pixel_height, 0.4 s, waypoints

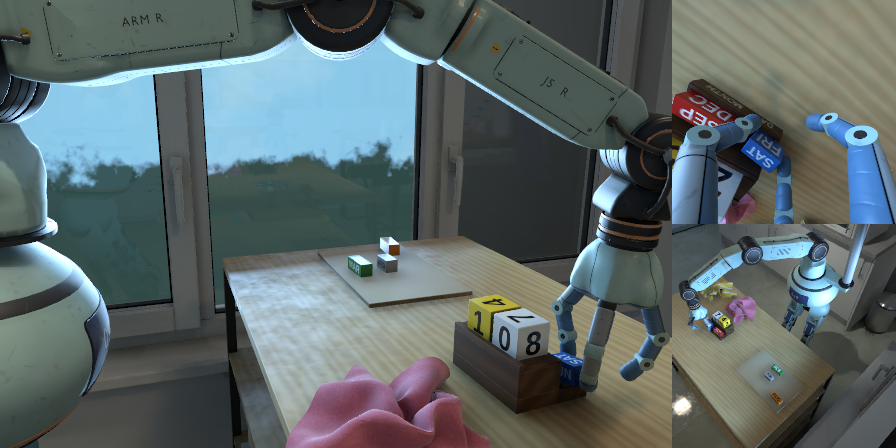R 299 315 588, -8 100 5, 44 8 -90, 59, tips 0 -38 147, 32 18 146, -33 19 147. Base. Camera 352, 0 24 97, 100 0 0

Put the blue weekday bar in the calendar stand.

R591361037500500500501t500500500i500500500m499500500 B500500500
